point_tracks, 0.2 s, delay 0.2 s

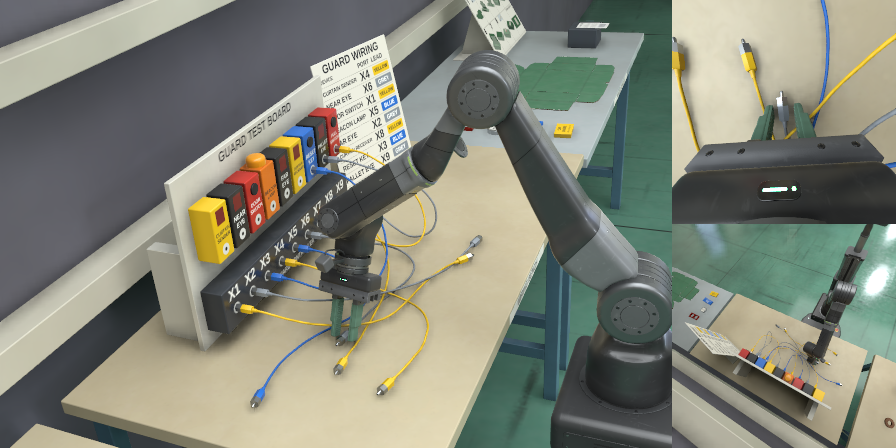R 16 207 1543, -11 98 16, -83 -18 53, 28. Base. Camera 914, -10 -88 -46
0: (350.6, 270.1, 1.524)
1: (354.0, 334.2, 1.530)
2: (333.0, 327.9, 1.556)
base: (0.000, 0.000, 0.000)

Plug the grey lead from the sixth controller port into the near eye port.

0: (350.8, 270.3, 1.522)
1: (348.1, 332.5, 1.537)
2: (339.2, 329.7, 1.548)
